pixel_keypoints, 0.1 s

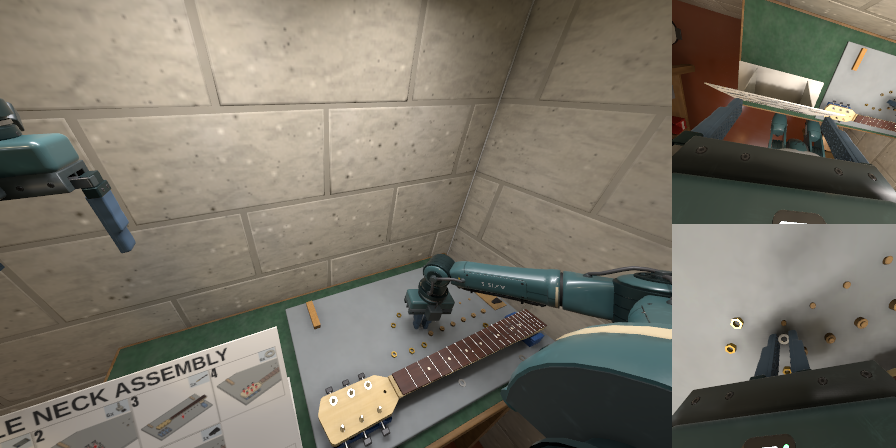R 242 286 642, -2 85 53, 100 0 3, 14. L -314 32 254, 0 85 53, 93 -20 32, 110. Base. Head -22 32. Camera 610, 0 -85 -53

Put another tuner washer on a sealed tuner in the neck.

R593604497579646498588646497 L138376500 B500500500
